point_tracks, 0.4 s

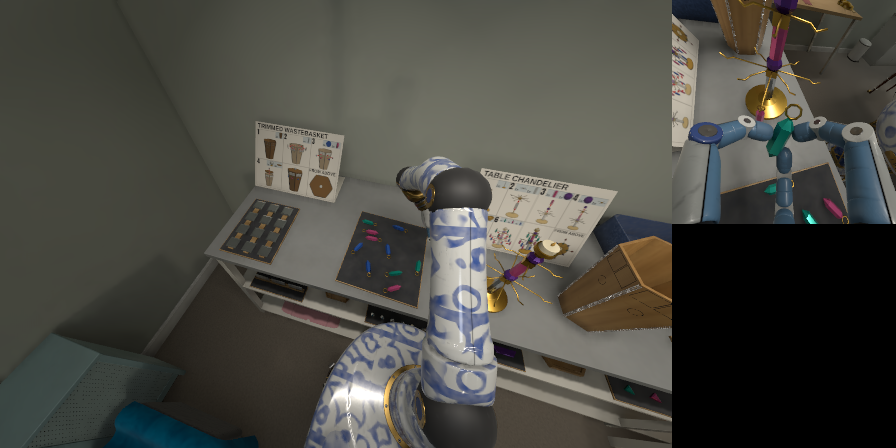R 375 60 709, 61 79 8, -76 61 -23, 24, tips 0 -22 132, 16 9 132, -17 10 132. Base. Head 20 52. Camera 1608, 0 -61 -79
0: (432.4, 212.0, 0.699)
1: (458.8, 237.8, 0.714)
2: (449.9, 246.7, 0.704)
3: (0.000, -0.022, 0.132)
4: (0.016, 0.009, 0.132)
5: (-0.017, 0.010, 0.132)
base: (0.000, 0.000, 0.000)
head: (0.348, 0.908)

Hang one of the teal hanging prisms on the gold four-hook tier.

0: (453.7, 216.5, 0.691)
1: (486.5, 239.3, 0.690)
2: (481.8, 248.4, 0.672)
3: (0.000, -0.020, 0.131)
4: (0.016, 0.008, 0.132)
5: (-0.017, 0.009, 0.131)
